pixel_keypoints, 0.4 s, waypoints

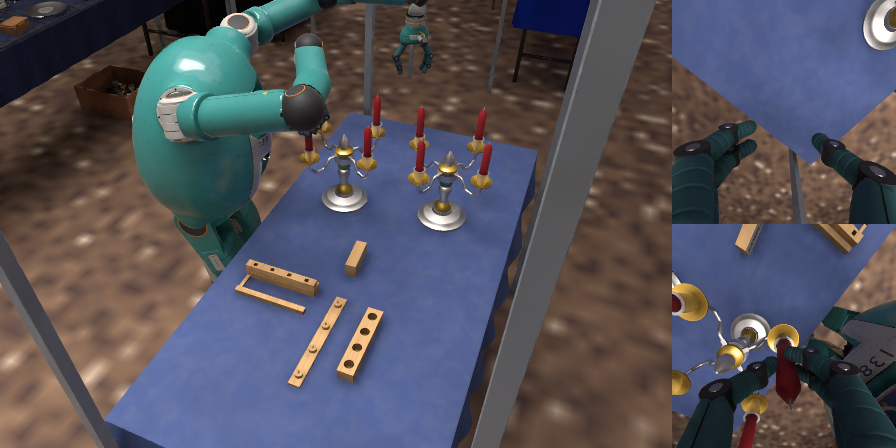R -73 -256 1551, -3 74 67, -97 14 -20, 8, tips 0 -14 144, 12 8 145, -12 15 146. L 244 -500 1831, 2 75 66, -97 18 -18, 60, tips 0 39 145, 12 -38 147, -12 -38 147. Base. Camera 1883, -2 -75 -66

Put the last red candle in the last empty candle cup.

R472302502476360501469361502t500522489i500490496m500477488 L577212500561270499588264500t500500500i500500500m500500500 B500500500
